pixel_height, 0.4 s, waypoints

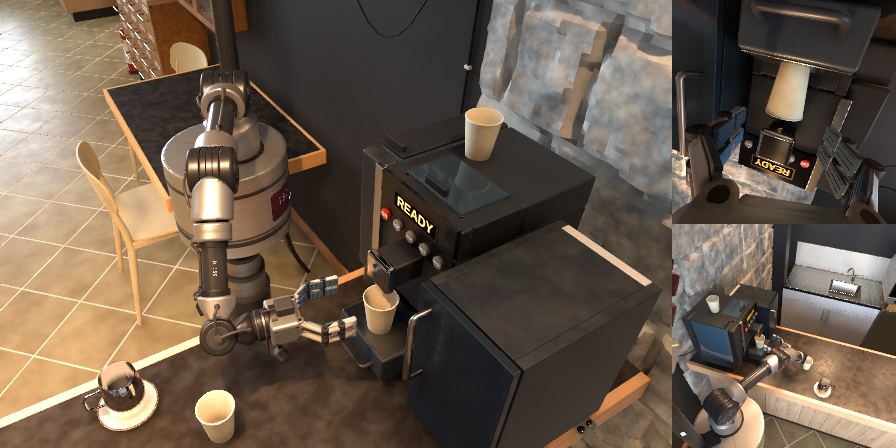R 10 832 761, 95 0 30, -30 0 95, 107. Camera 1027, 0 63 78, 100 1 0

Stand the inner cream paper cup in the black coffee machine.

R326300216500504500508
